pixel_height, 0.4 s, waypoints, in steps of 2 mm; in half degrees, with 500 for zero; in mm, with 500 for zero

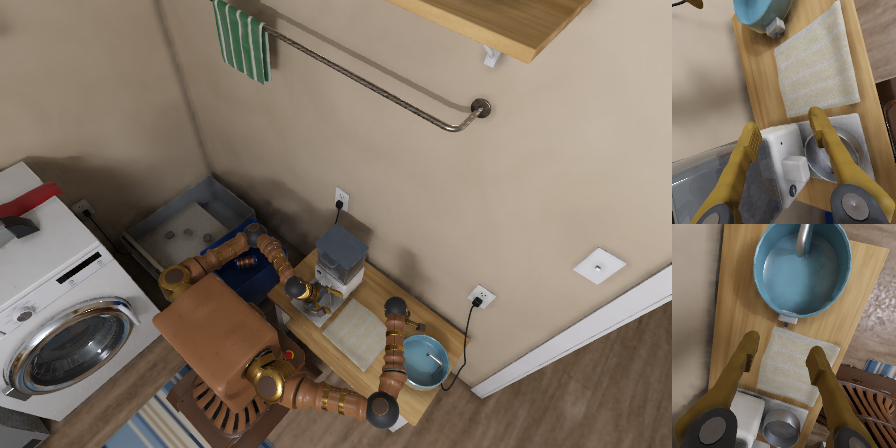R 297 1331 470, 24 97 2, -64 17 -75, 60. L 56 1342 571, 64 76 8, -55 53 -65, 60. Camera 1998, 4 82 57, 100 -5 0

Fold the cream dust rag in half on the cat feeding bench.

done
